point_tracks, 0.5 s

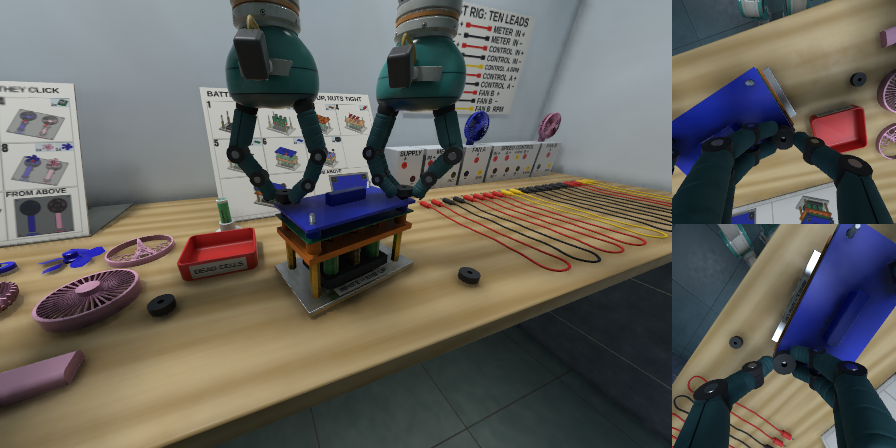R 89 -50 289, 0 91 42, -89 -19 41, 17, tips 0 -19 145, 12 14 145, -12 16 146. L -63 -44 271, 0 91 42, -100 0 -1, 16, tips 0 18 145, 12 -15 146, -12 -15 146. Head -6 25. Camera 201, 0 -91 -42
0: (418.4, 73.8, 0.239)
1: (418.5, 185.9, 0.282)
2: (389.7, 182.5, 0.297)
3: (0.000, -0.019, 0.145)
4: (0.012, 0.014, 0.145)
5: (-0.012, 0.016, 0.146)
10: (271.3, 67.9, 0.220)
11: (268.3, 187.0, 0.271)
12: (297.8, 186.9, 0.271)
13: (0.000, 0.018, 0.145)
14: (0.012, -0.015, 0.146)
15: (-0.012, -0.015, 0.146)
head: (-0.104, 0.436)

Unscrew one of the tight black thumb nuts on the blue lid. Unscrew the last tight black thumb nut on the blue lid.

0: (417.2, 73.9, 0.240)
1: (420.9, 185.8, 0.282)
2: (385.8, 182.1, 0.299)
3: (0.000, -0.023, 0.145)
4: (0.012, 0.019, 0.146)
5: (-0.012, 0.019, 0.146)
10: (271.3, 68.0, 0.220)
11: (264.0, 187.2, 0.270)
12: (301.9, 186.7, 0.272)
13: (0.000, 0.022, 0.146)
14: (0.012, -0.020, 0.146)
15: (-0.012, -0.020, 0.146)
